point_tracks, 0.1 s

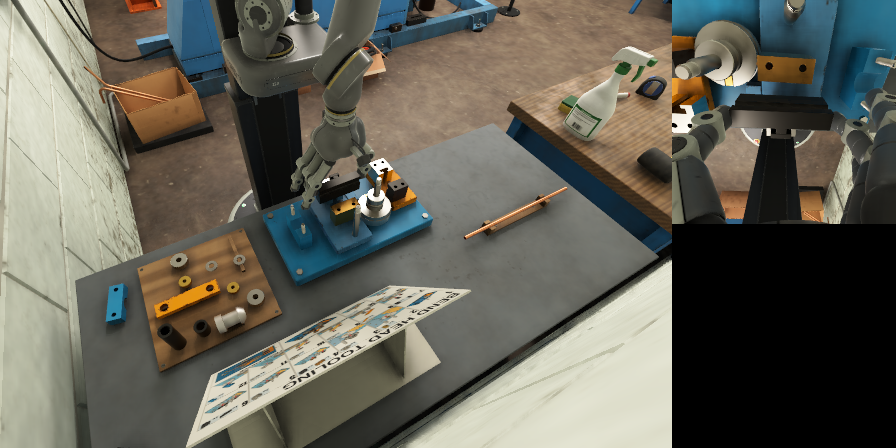R 3 -104 804, -3 59 81, -88 36 -30, 103, tips 0 -67 176, 30 95 177, 0 60 179, -30 95 176. Base. Camera 729, 2 -59 -81
0: (338.1, 138.9, 0.707)
1: (358.6, 170.7, 0.822)
2: (312.5, 187.6, 0.786)
3: (0.000, -0.067, 0.176)
4: (0.030, 0.095, 0.177)
5: (0.000, 0.060, 0.179)
6: (-0.030, 0.095, 0.176)
base: (0.000, 0.000, 0.000)

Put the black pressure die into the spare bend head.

0: (338.6, 139.1, 0.708)
1: (355.8, 172.1, 0.822)
2: (315.6, 186.8, 0.788)
3: (0.000, -0.036, 0.175)
4: (0.030, 0.094, 0.177)
5: (0.000, 0.015, 0.171)
6: (-0.030, 0.094, 0.177)
